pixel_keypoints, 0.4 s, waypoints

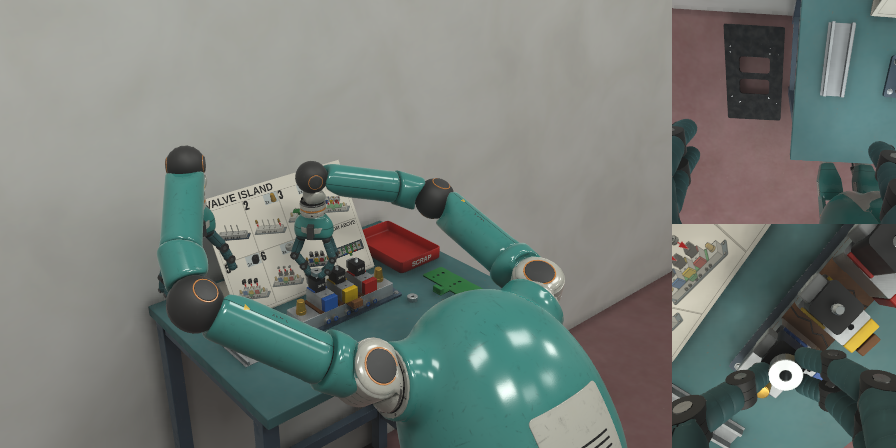R -47 108 1791, 3 90 43, 99 5 -16, 16, tips 0 -18 145, 12 16 146, -12 15 146. L -271 102 1514, 3 90 44, 79 -29 54, 126, tips 0 75 145, 12 -74 147, -12 -74 147. Base. Camera 1007, -3 -90 -44

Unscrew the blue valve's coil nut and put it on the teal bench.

R477497500473565501484568499t500499500i500501500m500501500 L357494500 B500500500
